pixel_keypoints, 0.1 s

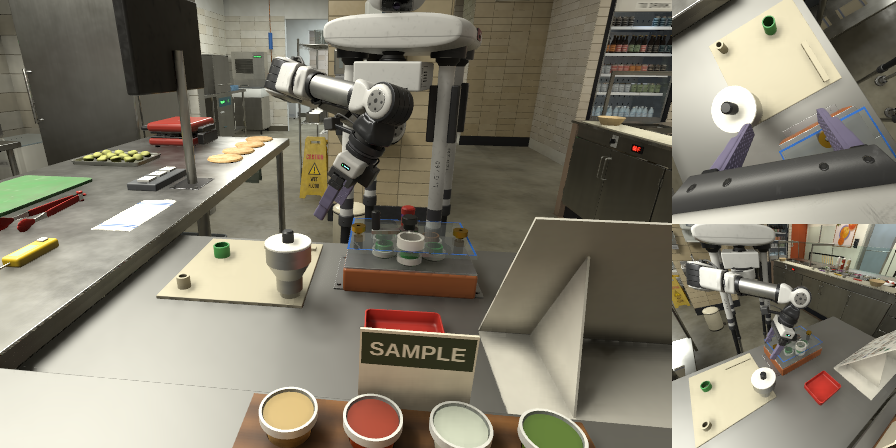R -9 -38 814, -45 75 49, 39 -32 86, 88. Base. Camera 418, 1 -93 -36

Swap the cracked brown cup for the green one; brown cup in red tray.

R527390490495471541520461478 B500500500
